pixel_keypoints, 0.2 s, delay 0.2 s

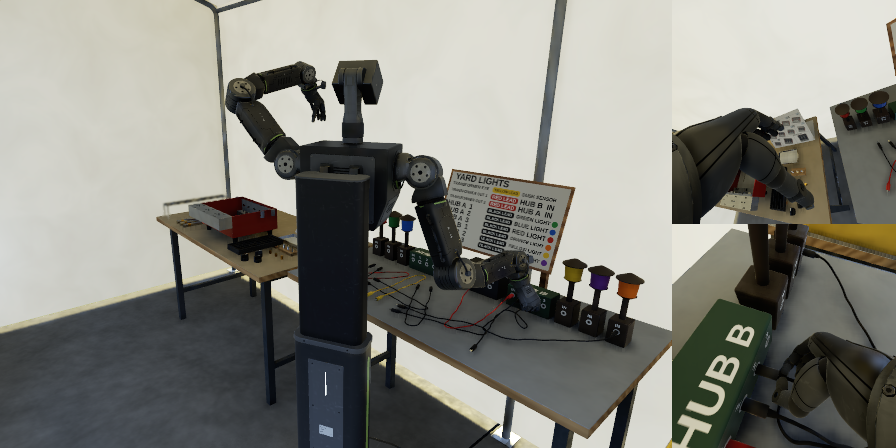R 662 287 1557, 13 64 76, 48 63 -61, 0, tips 14 30 90, 16 44 91, 6 38 53, -9 36 47, -18 35 43. L -70 -420 1806, 0 96 28, -38 26 -89, 81, tips 13 10 103, 18 -89 104, 3 -90 105, -11 -90 102, -24 -88 86. Base. Camera 1570, 0 -96 -28

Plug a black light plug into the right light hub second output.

R696595501687619501691625501t502509495i502490494m500500500r500500500l501499501 L482296502477344502488342502 B500500501
